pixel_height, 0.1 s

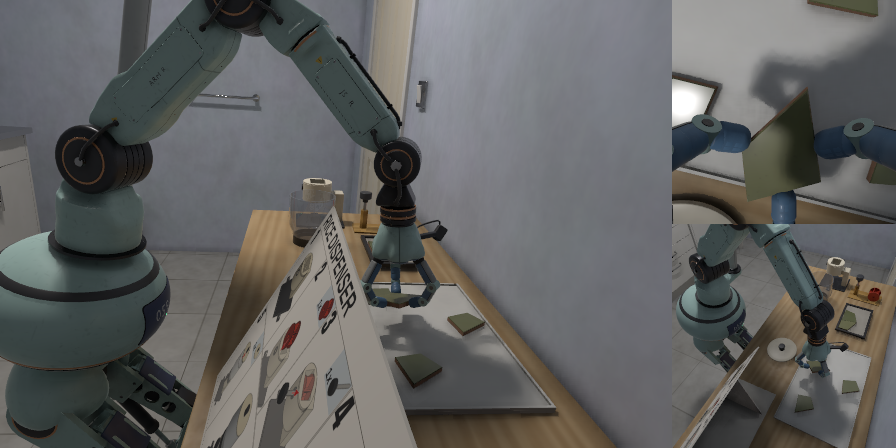R 134 367 682, 10 99 -3, -7 -2 -100, 47, tips 0 -33 137, 26 15 132, -26 15 133. Base. Camera 419, 2 32 95, 100 -7 0

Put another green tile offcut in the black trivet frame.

R398285066494473484485t500503499i498498499m502497499 B500500500
